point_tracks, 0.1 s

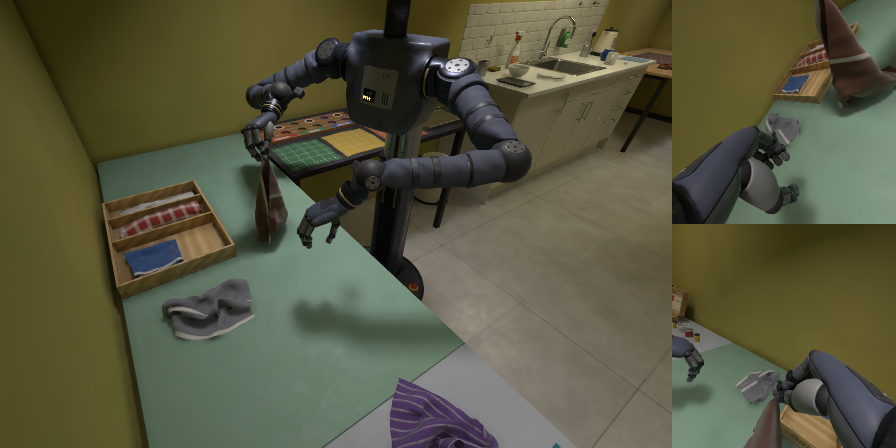R -207 -195 945, 11 99 9, -64 14 -76, 0, tips 13 47 124, 23 49 125, 3 48 125, -12 47 122, -28 49 109. L -44 38 850, -9 81 58, 99 4 10, 34, tips 15 -22 124, 21 -71 125, 4 -71 125, -13 -72 122, -28 -73 109. Base. Camera 732, 2 -79 -61
0: (257.9, 112.9, 0.934)
1: (265.9, 155.5, 0.953)
2: (260.4, 155.4, 0.938)
3: (0.013, 0.047, 0.124)
4: (0.023, 0.049, 0.125)
5: (0.003, 0.048, 0.125)
6: (-0.012, 0.047, 0.122)
7: (-0.028, 0.049, 0.109)
10: (321.2, 197.8, 0.781)
11: (328.5, 237.9, 0.852)
12: (307.8, 237.1, 0.847)
13: (0.015, -0.022, 0.124)
14: (0.021, -0.071, 0.125)
15: (0.004, -0.071, 0.125)
16: (-0.013, -0.072, 0.122)
17: (-0.028, -0.073, 0.109)
base: (0.000, 0.000, 0.000)

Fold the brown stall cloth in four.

0: (253.5, 106.6, 0.913)
1: (263.9, 149.9, 0.932)
2: (258.3, 149.9, 0.917)
3: (0.018, 0.072, 0.112)
4: (0.019, 0.033, 0.118)
5: (0.005, 0.043, 0.122)
7: (-0.027, 0.049, 0.109)
10: (321.3, 197.9, 0.780)
11: (328.5, 238.0, 0.852)
12: (307.9, 237.2, 0.847)
13: (0.015, -0.023, 0.124)
